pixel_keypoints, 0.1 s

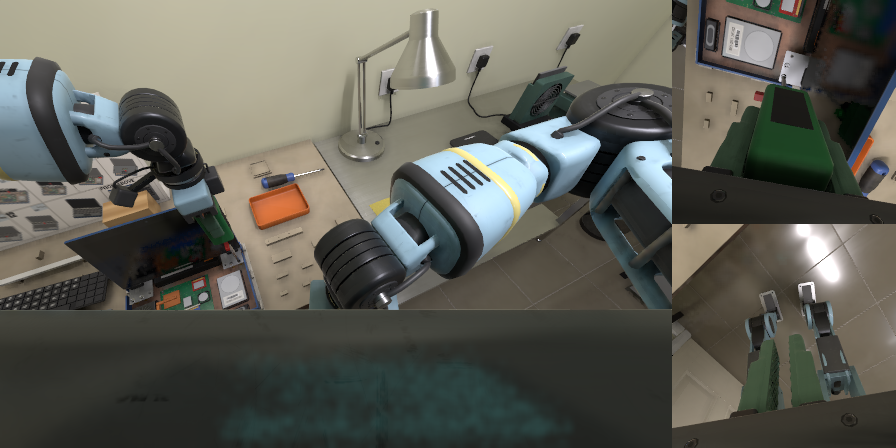R 22 162 432, 0 58 82, 100 0 0, 11. L -236 -5 509, 0 59 81, -45 -73 52, 42. Base. Head 0 54. Camera 1417, 0 -58 -81

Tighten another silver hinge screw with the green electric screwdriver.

R516606500 L349426498375480493380509504 B500500500 E500500
